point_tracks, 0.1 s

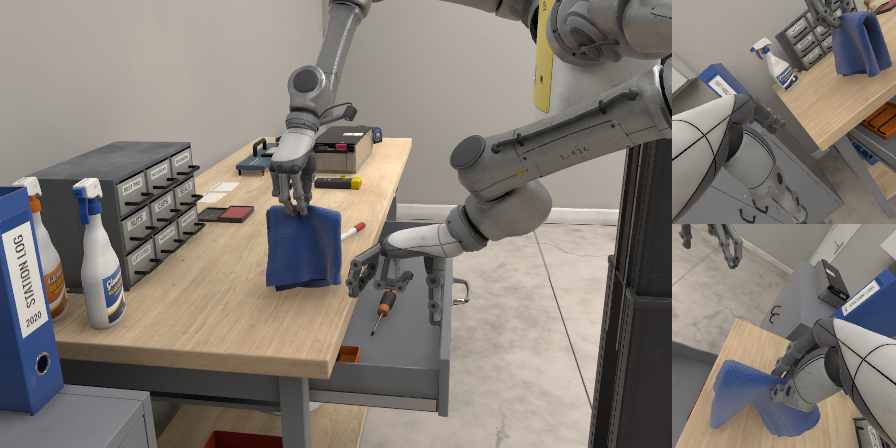R -66 -31 1211, 8 94 34, -42 34 -84, 8, tips 16 36 135, 26 59 136, 7 61 136, -11 44 70. L 89 112 931, -22 90 39, 92 32 -22, 104, tips 9 11 133, 26 -112 135, 7 -113 135, -11 -44 71. Camera 688, -3 -95 -32
0: (294.0, 144.9, 1.169)
1: (303.6, 204.2, 1.222)
2: (296.7, 208.9, 1.199)
3: (0.016, 0.036, 0.135)
4: (0.026, 0.059, 0.136)
5: (0.007, 0.061, 0.136)
6: (-0.011, 0.044, 0.070)
10: (417.2, 226.3, 0.885)
11: (435.9, 314.2, 0.918)
12: (356.1, 285.3, 0.945)
13: (0.009, 0.011, 0.133)
14: (0.026, -0.112, 0.135)
15: (0.007, -0.113, 0.135)
16: (-0.011, -0.044, 0.071)

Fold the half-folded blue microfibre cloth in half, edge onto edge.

0: (299.4, 141.7, 1.167)
1: (311.3, 201.4, 1.217)
2: (305.1, 204.9, 1.202)
3: (0.016, 0.040, 0.134)
4: (0.025, 0.057, 0.135)
5: (0.007, 0.060, 0.135)
10: (417.1, 226.4, 0.885)
11: (435.8, 314.3, 0.918)
12: (356.0, 285.4, 0.945)
15: (0.007, -0.112, 0.136)
